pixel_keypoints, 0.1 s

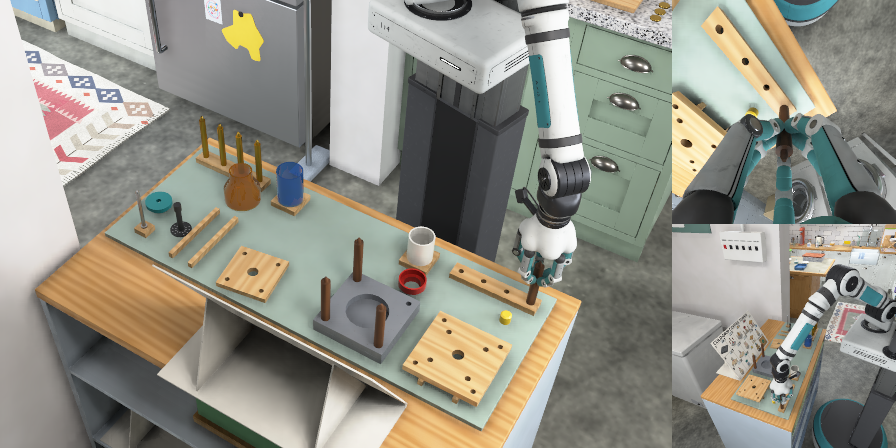R 382 94 1638, -1 70 71, 85 39 -37, 14, tips 0 -14 147, 14 -4 146, 9 12 147, -9 13 146, -14 -5 146. Base. Camera 1333, 2 -70 -71

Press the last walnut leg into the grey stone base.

R711506500694569498704575501t500507496i491503495m493491494r506492495l510503494 B500500500
